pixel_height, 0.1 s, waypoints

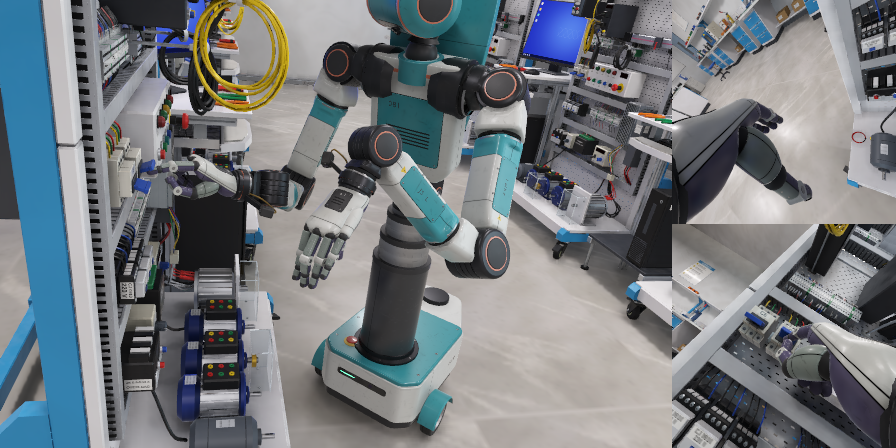R -275 395 922, -79 44 -42, -39 -90 -21, 0, tips 33 78 94, 29 108 117, 5 29 74, -8 26 69, -19 28 64. L 21 438 796, 0 100 0, 56 0 83, 93, tips 15 10 122, 21 -103 119, 4 -105 123, -13 -106 119, -28 -102 98. Camera 1014, 5 41 91, 99 -11 0

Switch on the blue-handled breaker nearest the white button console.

R164194619t500500500i500504498m500500500r500500500l501500500 L319263576500500500500
